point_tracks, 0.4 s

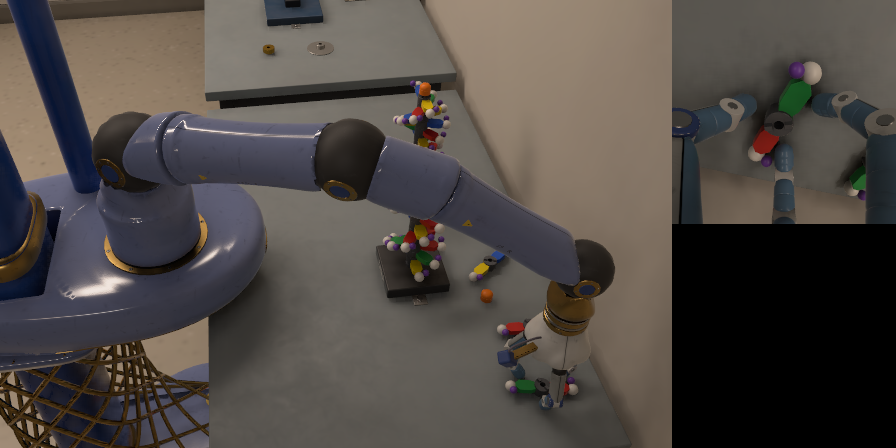R 312 239 1019, 1 73 69, 7 -69 72, 52, tips 0 -34 146, 30 17 146, -29 17 146. Base. Camera 1675, 0 -72 -69
0: (558.9, 332.1, 0.937)
1: (544.9, 401.9, 0.993)
2: (537.8, 361.1, 1.046)
3: (0.000, -0.034, 0.146)
4: (0.030, 0.017, 0.146)
5: (-0.029, 0.017, 0.146)
base: (0.000, 0.000, 0.000)

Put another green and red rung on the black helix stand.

0: (558.9, 332.1, 0.937)
1: (544.3, 398.7, 0.997)
2: (538.3, 364.0, 1.042)
3: (0.000, -0.028, 0.146)
4: (0.025, 0.014, 0.146)
5: (-0.024, 0.014, 0.146)
